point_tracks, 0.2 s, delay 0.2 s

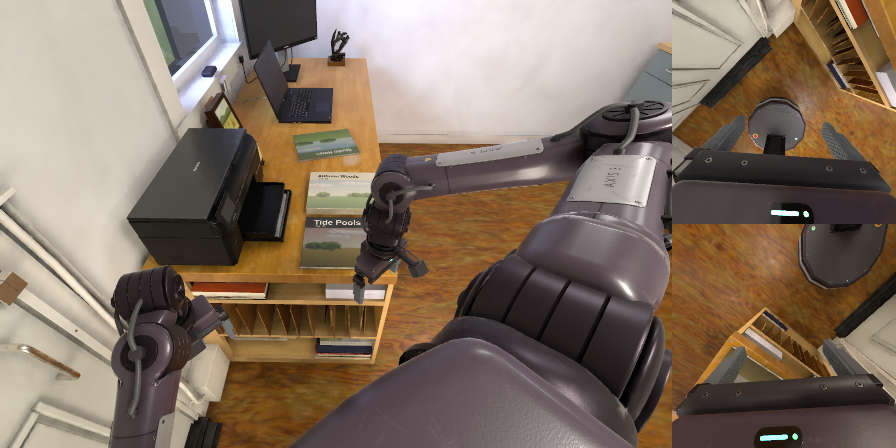R 93 132 698, -1 69 72, -71 50 -49, 110. L -251 239 564, 0 69 72, 72 -50 48, 110. Head -44 46. Camera 1564, 0 -69 -72
0: (381.7, 247.8, 0.611)
1: (393.3, 264.7, 0.729)
2: (356.3, 298.6, 0.666)
10: (174.6, 322.6, 0.477)
11: (230.3, 328.8, 0.595)
12: (164.4, 378.6, 0.532)
head: (-0.767, 0.805)

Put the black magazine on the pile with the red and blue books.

0: (374.9, 237.6, 0.624)
1: (381.1, 254.0, 0.749)
2: (347.3, 287.4, 0.678)
10: (174.6, 322.7, 0.477)
11: (230.3, 328.8, 0.595)
12: (164.5, 378.5, 0.533)
